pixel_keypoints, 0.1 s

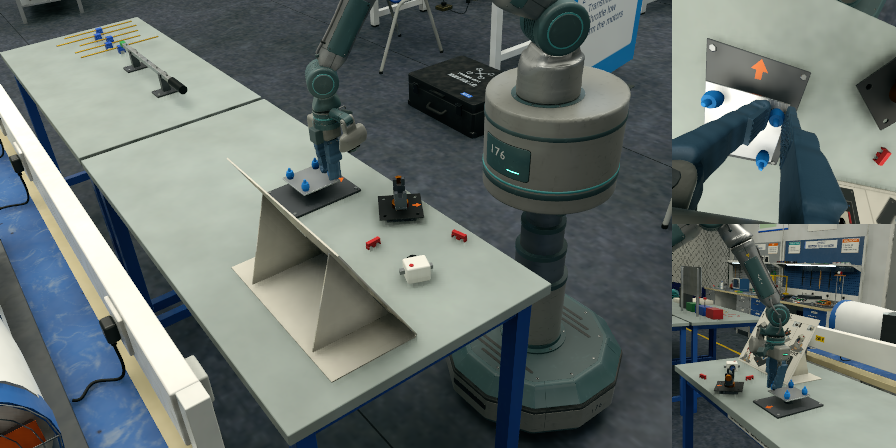R -6 -126 1687, 11 83 55, 55 41 -73, 18. Base. Camera 915, -9 -82 -56

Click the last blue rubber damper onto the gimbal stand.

R491359501494421499500427503 B500500500
